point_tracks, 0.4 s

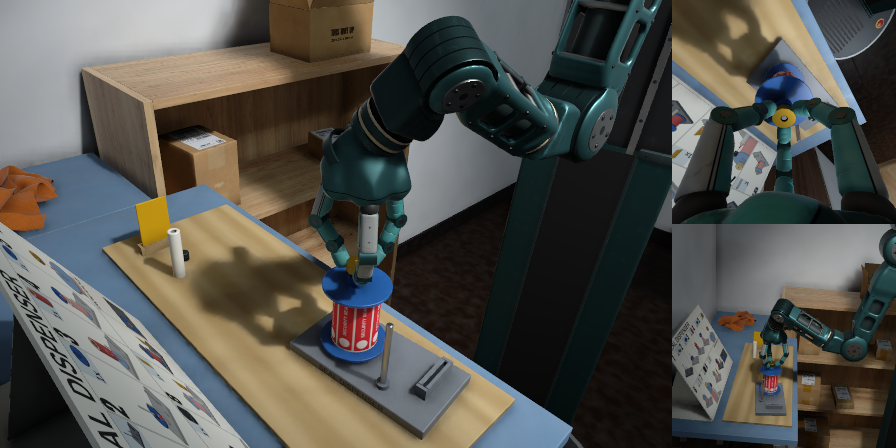R 26 43 589, -4 86 51, 90 25 -35, 25, tips 0 -19 152, 17 10 152, -19 11 152. Camera 1344, 4 -86 -51
0: (364.7, 164.9, 0.528)
1: (340.3, 254.8, 0.597)
2: (375.6, 265.3, 0.581)
3: (0.000, -0.019, 0.152)
4: (0.017, 0.010, 0.152)
5: (-0.019, 0.011, 0.152)

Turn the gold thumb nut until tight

0: (363.4, 164.8, 0.528)
1: (343.6, 251.4, 0.603)
2: (369.2, 268.8, 0.575)
3: (0.000, -0.020, 0.152)
4: (0.018, 0.010, 0.151)
5: (-0.020, 0.011, 0.152)
